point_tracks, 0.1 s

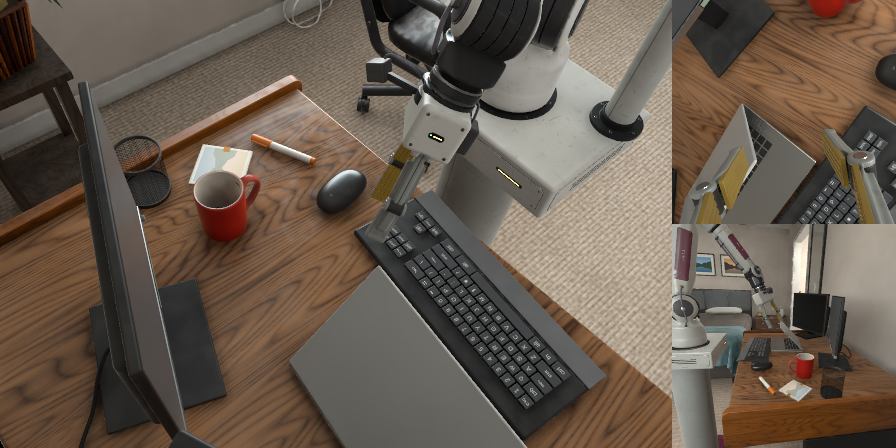R 61 -20 793, -38 71 60, 13 -60 79, 78. Camera 843, 4 -57 -82
0: (423.5, 135.8, 0.721)
1: (378.1, 229.9, 0.754)
2: (383.2, 187.3, 0.831)

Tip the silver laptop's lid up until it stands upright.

0: (440.2, 147.8, 0.708)
1: (386.2, 237.7, 0.741)
2: (400.0, 204.3, 0.813)
